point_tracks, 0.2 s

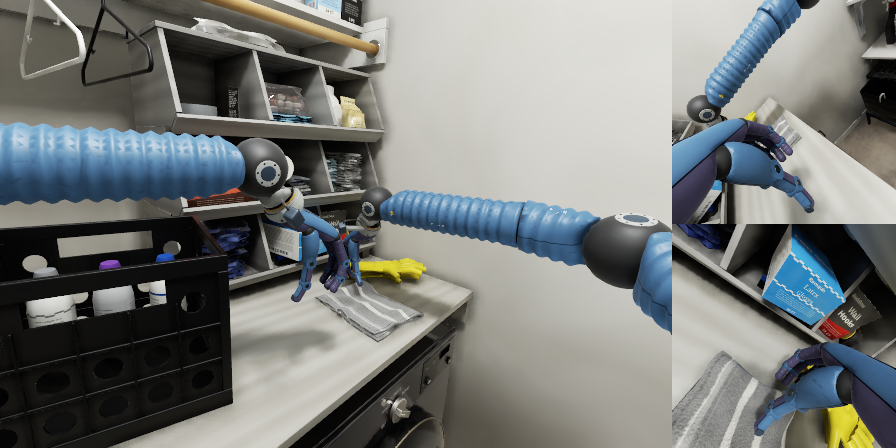R 50 150 950, 1 99 12, -41 -10 91, 58, tips 15 5 143, 23 78 142, 6 78 142, -11 79 138. L -38 114 602, -5 97 24, -78 12 -62, 58, tips 15 -5 144, 23 -78 142, 6 -78 142, -10 -79 138. Camera 432, 5 -97 -24
0: (352.7, 234.3, 0.936)
1: (359.5, 280.1, 0.915)
2: (346.8, 273.4, 0.986)
3: (0.015, 0.005, 0.143)
4: (0.023, 0.078, 0.142)
5: (0.006, 0.078, 0.142)
6: (-0.011, 0.079, 0.138)
10: (316.1, 221.8, 0.572)
11: (295.0, 292.8, 0.577)
12: (331.1, 282.4, 0.626)
13: (0.015, -0.005, 0.144)
14: (0.023, -0.078, 0.142)
15: (0.006, -0.078, 0.142)
16: (-0.010, -0.079, 0.138)

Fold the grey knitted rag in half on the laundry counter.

0: (360.4, 231.0, 0.930)
1: (362.2, 277.5, 0.906)
2: (355.8, 269.9, 0.983)
4: (0.023, 0.078, 0.143)
10: (316.0, 221.8, 0.572)
11: (295.0, 292.8, 0.577)
12: (331.0, 282.4, 0.625)
13: (0.015, -0.005, 0.143)
14: (0.023, -0.077, 0.143)
